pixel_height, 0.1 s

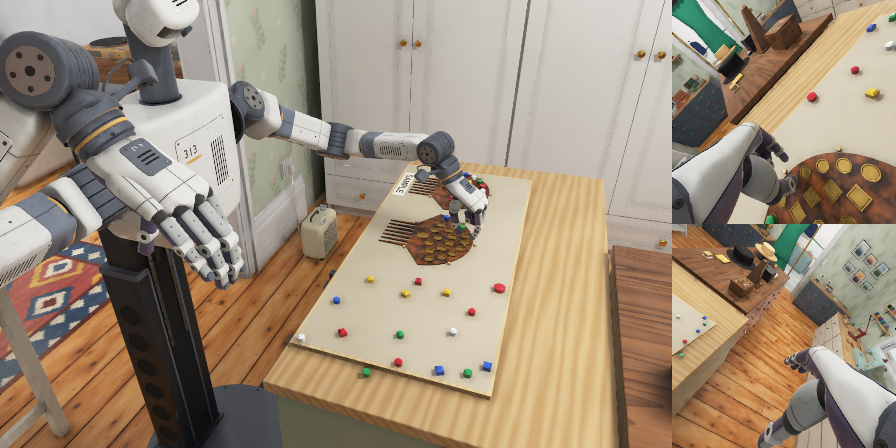R -173 317 469, 0 100 0, 93 0 -38, 96, tips 15 -12 123, 21 106 124, 4 106 125, -13 107 122, -28 104 102. L 295 698 1092, 0 100 0, -80 0 60, 11, tips 15 -29 124, 15 -65 125, 7 -43 68, -10 -41 62, -22 -39 57. Base. Camera 759, -2 52 86, 100 4 0

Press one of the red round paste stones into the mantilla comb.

R187254442500500500500 L467245062500500500501t500500500i499501500m500500502r500500502l500500502 B500500500
